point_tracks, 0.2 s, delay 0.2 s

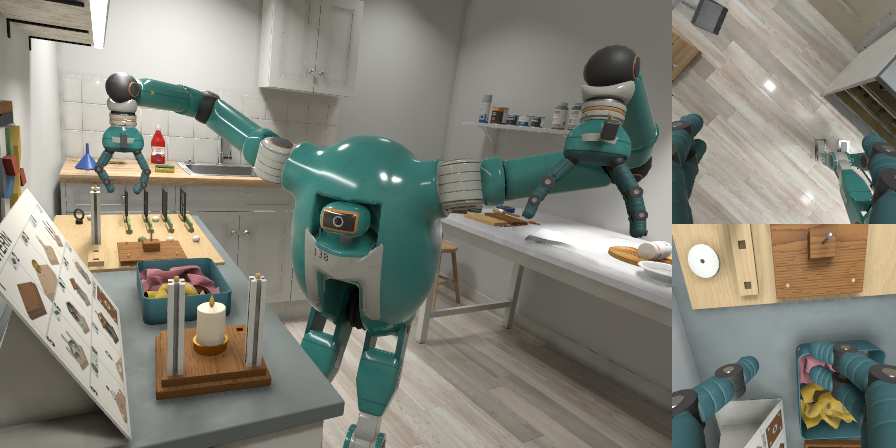R -521 -91 1116, -9 97 23, 90 -2 44, 41, tips 0 -30 145, 12 29 147, -12 29 147. L 374 -9 688, -21 98 -5, -91 -18 36, 126, tips 0 75 145, 12 -74 147, -12 -74 147. Base. Camera 451, 10 -97 -23
0: (122.3, 136.6, 1.088)
1: (109.1, 185.8, 1.103)
2: (136.6, 186.2, 1.130)
3: (0.000, -0.030, 0.145)
4: (0.012, 0.029, 0.147)
5: (-0.012, 0.029, 0.147)
10: (596.3, 140.4, 0.694)
11: (530.1, 208.6, 0.715)
12: (637.1, 225.8, 0.662)
13: (0.000, 0.075, 0.145)
14: (0.012, -0.074, 0.147)
15: (-0.012, -0.074, 0.147)
base: (0.000, 0.000, 0.000)

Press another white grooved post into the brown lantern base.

0: (106.9, 132.4, 1.161)
1: (94.2, 178.5, 1.175)
2: (120.5, 179.2, 1.202)
3: (0.000, -0.029, 0.146)
4: (0.012, 0.028, 0.147)
10: (596.3, 140.2, 0.694)
11: (530.0, 208.5, 0.715)
12: (637.1, 225.7, 0.662)
